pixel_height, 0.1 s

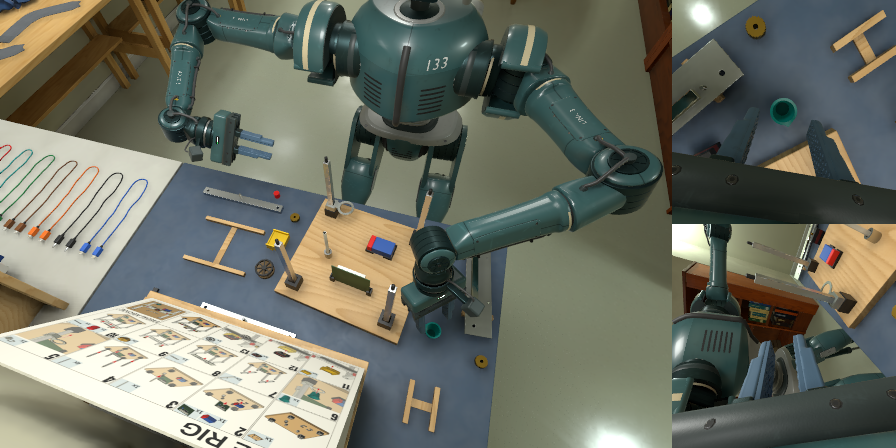R -194 609 571, 95 26 -16, -30 84 -45, 21. L 153 730 208, 13 95 -28, -90 0 -44, 52. Base. Camera 805, -5 86 51, 100 6 0

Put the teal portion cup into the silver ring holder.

R266148195500500500500 L433320069500500500500
